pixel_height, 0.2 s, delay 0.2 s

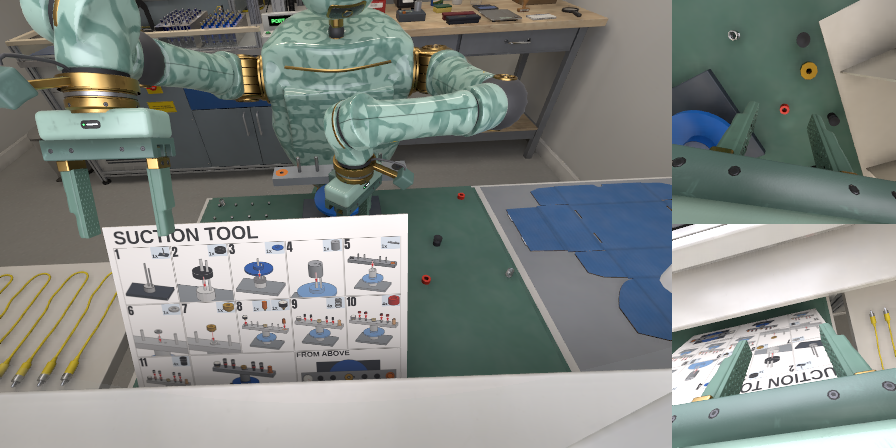R -245 243 259, -1 87 -50, -100 -2 -1, 75. L 16 439 449, 0 100 1, -59 1 -80, 55. Base. Camera 577, -3 70 72, 100 5 0

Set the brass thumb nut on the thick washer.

R126224335 L358261072499499501500 B500500500
